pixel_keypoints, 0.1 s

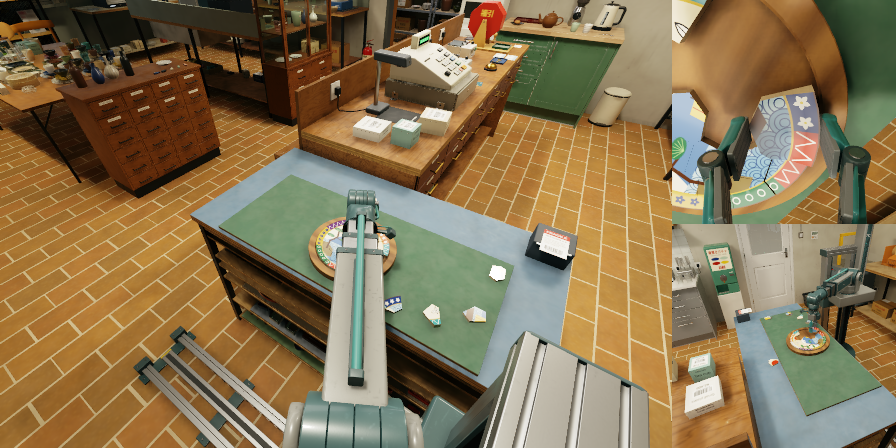R 64 112 966, -1 74 68, 1 68 -73, 56. Base. Camera 1601, 0 -74 -68

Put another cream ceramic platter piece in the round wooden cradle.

R521512499519541495519566502 B500500500
